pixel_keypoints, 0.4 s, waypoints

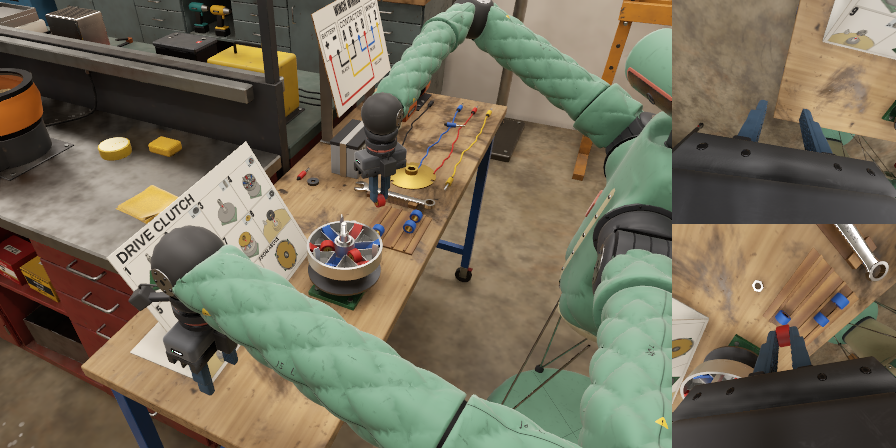R 102 -69 1203, 2 79 61, 90 -28 33, 17. L -168 210 729, 2 79 61, 44 -56 70, 46. Base. Camera 807, -2 -79 -61

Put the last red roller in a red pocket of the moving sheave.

R535385452530455459538454451 L368632500396691500368744500 B500500500
